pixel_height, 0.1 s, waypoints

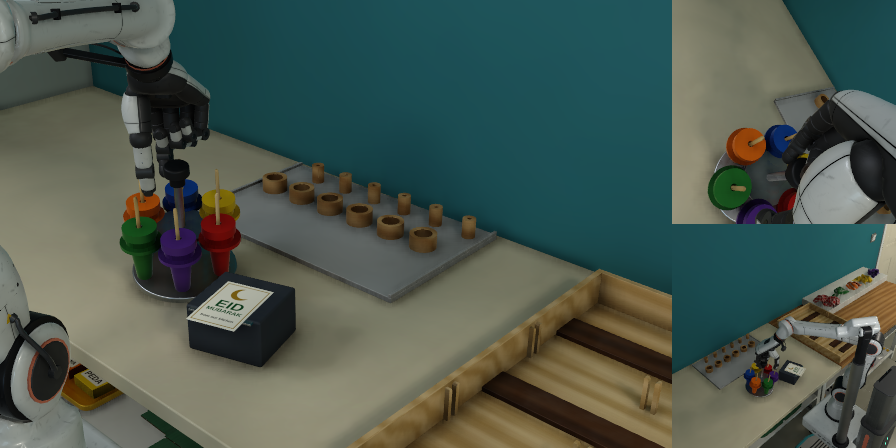R -268 571 1329, -1 99 -10, 10 10 99, 39, tips 22 25 176, 19 111 178, 9 61 105, -14 57 94, -30 56 85. Base. Camera 779, 0 44 90, 100 0 0

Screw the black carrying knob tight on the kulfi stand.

R150169208501501500492t500500500i503482498m500500500r500500500l500499500 B500500501
